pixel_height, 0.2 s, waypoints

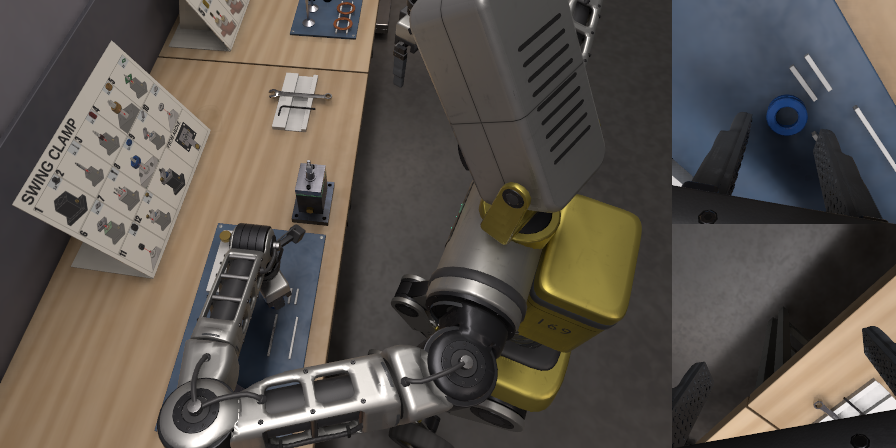R 150 664 765, 0 100 0, -65 0 -76, 110. L -148 850 337, 0 100 0, 53 0 -85, 47. Base. Camera 898, -2 87 50, 100 2 0

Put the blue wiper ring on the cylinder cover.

R415063234 L273296026500500500500 B500500500
